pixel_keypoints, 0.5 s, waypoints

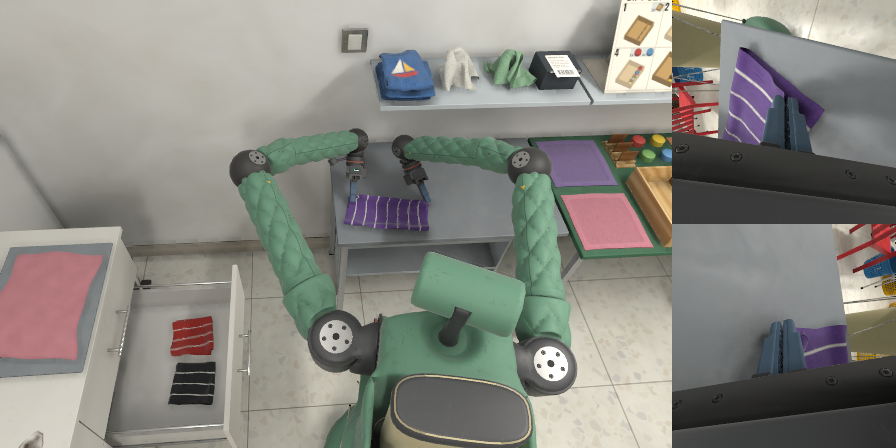R 333 -91 1807, 43 88 18, 8 16 -98, 2. L 60 -92 1797, -6 99 16, -8 -16 98, 2. Base. Camera 2120, 3 -61 -79

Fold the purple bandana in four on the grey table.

R576417497589461502591463493 L517411497515460502516461493 B500500500
